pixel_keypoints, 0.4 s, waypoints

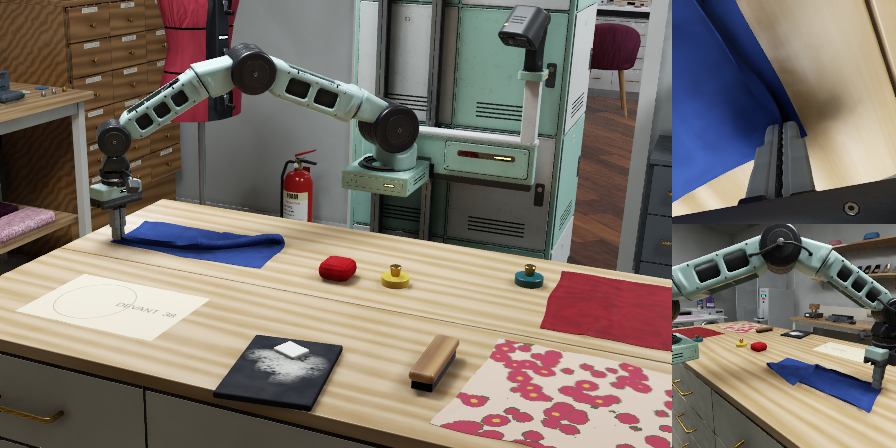R -498 22 2114, -3 95 32, -61 24 -75, 2. Camera 724, 3 -95 -32

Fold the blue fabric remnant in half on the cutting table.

R280438500290510503276515497
